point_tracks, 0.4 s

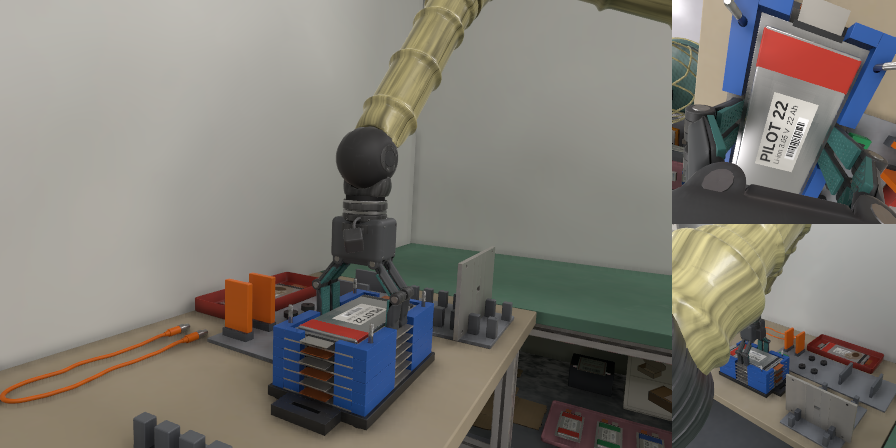R 36 136 664, -3 99 12, -85 -9 51, 100. Base. Camera 1130, 3 -99 -13
0: (362.9, 235.1, 0.649)
1: (397.5, 324.5, 0.634)
2: (325.4, 308.4, 0.695)
base: (0.000, 0.000, 0.000)

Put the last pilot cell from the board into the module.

0: (363.0, 235.9, 0.649)
1: (401.9, 326.0, 0.631)
2: (322.4, 308.5, 0.698)
